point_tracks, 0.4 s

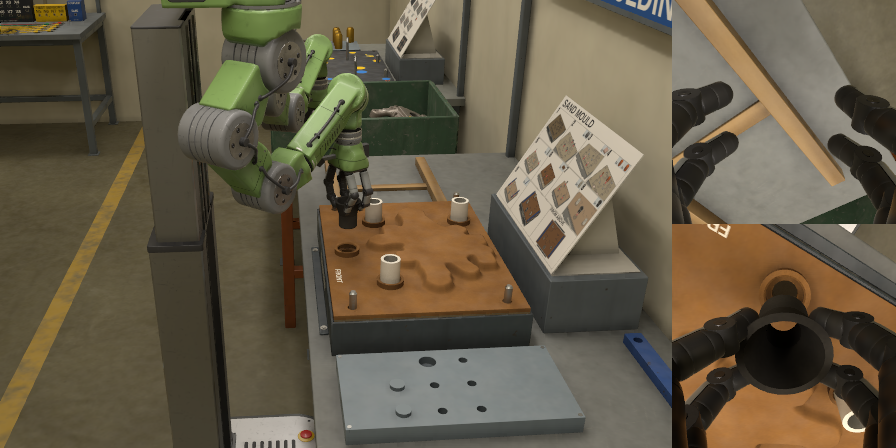R 27 -45 1650, 0 90 43, -57 -35 75, 29, tips 19 -22 145, 18 23 145, -18 23 145, -18 -23 145. L -53 -252 2136, 0 90 44, -84 -23 48, 63, tips 18 39 146, 18 -40 146, -18 -39 146, -18 39 147. Base. Camera 891, 0 -90 -43
0: (347.0, 152.9, 1.598)
1: (353.2, 206.9, 1.631)
2: (340.6, 199.7, 1.668)
3: (0.019, -0.022, 0.145)
4: (0.018, 0.023, 0.145)
5: (-0.018, 0.023, 0.145)
6: (-0.018, -0.023, 0.145)
10: (316.4, 96.5, 2.084)
11: (305.2, 134.1, 2.156)
12: (328.8, 139.1, 2.116)
13: (0.018, 0.039, 0.146)
14: (0.018, -0.040, 0.146)
15: (-0.018, -0.039, 0.146)
16: (-0.018, 0.039, 0.147)
base: (0.000, 0.000, 0.000)

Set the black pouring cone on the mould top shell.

0: (346.8, 172.2, 1.618)
1: (350.8, 223.8, 1.658)
2: (342.2, 218.5, 1.683)
3: (0.018, 0.009, 0.129)
4: (0.019, -0.022, 0.118)
5: (-0.017, -0.022, 0.118)
6: (-0.017, 0.022, 0.119)
10: (316.4, 96.5, 2.083)
11: (305.1, 134.1, 2.156)
12: (328.8, 139.1, 2.116)
15: (-0.018, -0.040, 0.147)
16: (-0.018, 0.040, 0.147)
